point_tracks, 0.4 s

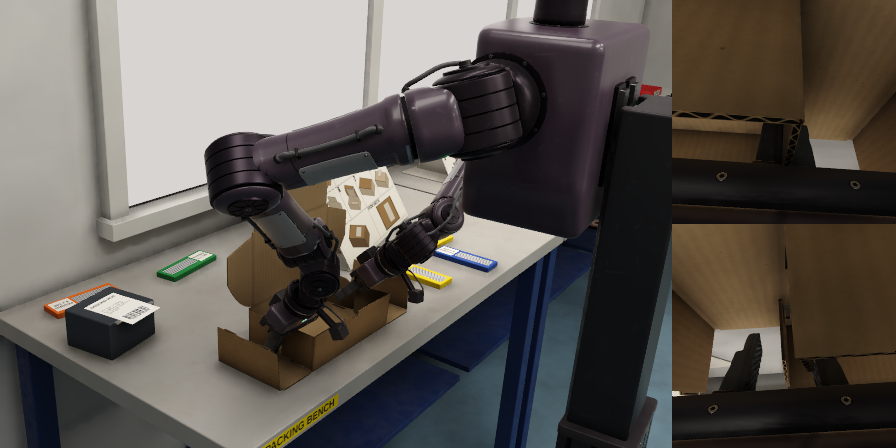R 25 138 1582, -61 49 62, -57 27 -78, 40. L -117 224 1409, -43 68 59, -62 25 -74, 3. Base. Camera 737, 4 -93 -36
0: (384.8, 263.0, 1.507)
1: (355.0, 284.9, 1.605)
2: (339.1, 294.7, 1.558)
10: (297.9, 304.4, 1.338)
11: (267.5, 346.6, 1.401)
12: (275.8, 342.1, 1.417)
base: (0.000, 0.000, 0.000)

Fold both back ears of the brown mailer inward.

0: (383.1, 240.9, 1.497)
1: (363.2, 267.1, 1.611)
2: (333.0, 283.5, 1.521)
10: (299.4, 310.2, 1.337)
11: (268.8, 351.1, 1.402)
12: (276.2, 347.1, 1.417)
